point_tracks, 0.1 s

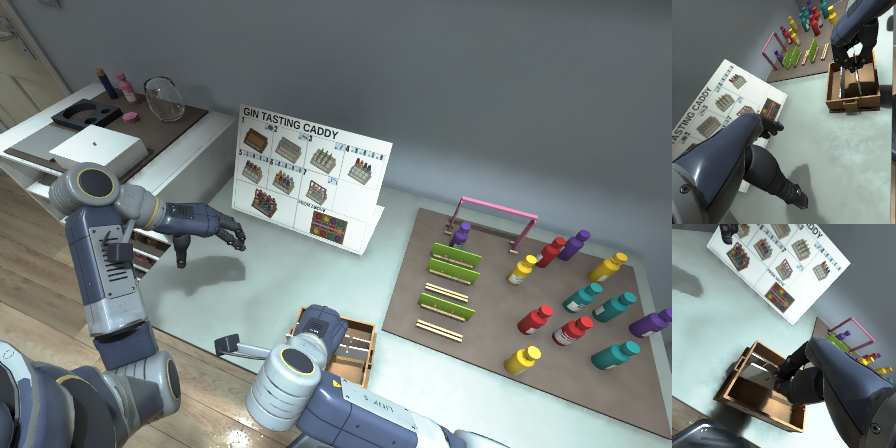R -38 220 591, 1 61 79, 30 -76 58, 0, tips 15 39 125, 24 51 126, 6 53 125, -11 43 56, -22 42 51. L -249 59 631, 0 63 77, -92 30 -25, 96, tips 15 12 123, 21 -106 124, 4 -106 125, -13 -107 122, -28 -104 102. Base. Camera 710, 0 -63 -78
0: (310.1, 316.4, 0.496)
1: (312.7, 345.4, 0.585)
2: (316.3, 335.0, 0.597)
3: (0.015, 0.039, 0.125)
4: (0.024, 0.051, 0.126)
5: (0.006, 0.053, 0.125)
6: (-0.011, 0.043, 0.056)
7: (-0.022, 0.042, 0.051)
10: (189.2, 213.4, 0.538)
11: (180.6, 262.3, 0.617)
12: (239.5, 243.4, 0.645)
13: (0.015, 0.012, 0.123)
14: (0.021, -0.106, 0.124)
15: (0.004, -0.106, 0.125)
16: (-0.013, -0.107, 0.122)
17: (-0.028, -0.104, 0.102)
base: (0.000, 0.000, 0.000)

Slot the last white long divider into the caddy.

0: (309.4, 318.7, 0.497)
1: (312.7, 345.6, 0.589)
2: (316.7, 335.3, 0.600)
3: (0.018, 0.052, 0.120)
4: (0.022, 0.044, 0.123)
5: (0.006, 0.049, 0.123)
6: (-0.011, 0.044, 0.055)
7: (-0.021, 0.042, 0.051)
10: (189.2, 213.4, 0.538)
11: (180.5, 262.2, 0.617)
12: (239.5, 243.4, 0.646)
